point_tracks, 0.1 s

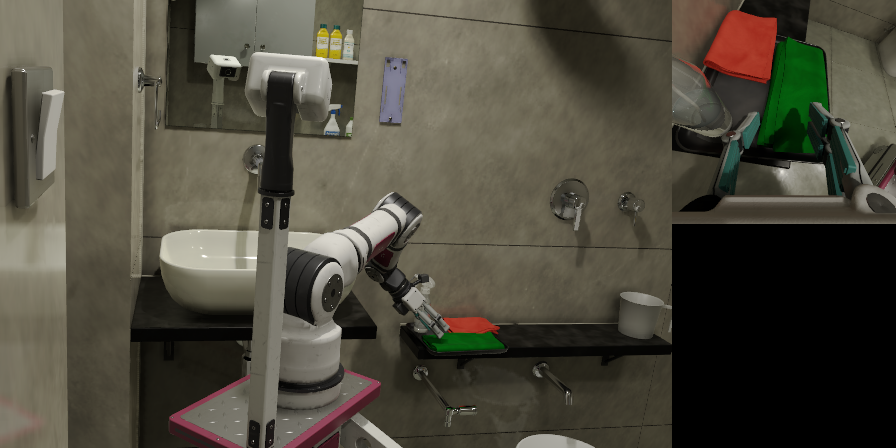R 279 292 1870, 64 71 29, 37 4 -93, 62. Camera 1351, 8 -97 -23
0: (407.5, 297.1, 1.835)
1: (425.9, 323.1, 1.908)
2: (440.6, 328.5, 1.833)

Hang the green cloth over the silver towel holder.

0: (406.6, 302.5, 1.846)
1: (424.9, 328.3, 1.918)
2: (439.5, 333.6, 1.843)
